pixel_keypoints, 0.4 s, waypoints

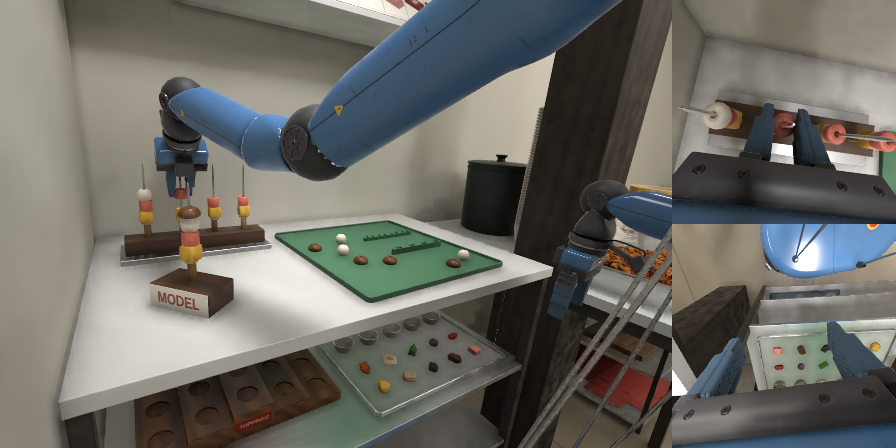R 476 166 704, -11 94 31, -78 11 -61, 94. L -348 -78 760, -34 64 68, 86 -8 51, 25. Camera 1129, 6 -96 -26

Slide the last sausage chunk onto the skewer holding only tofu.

R747539500 L346397507354459504335460508
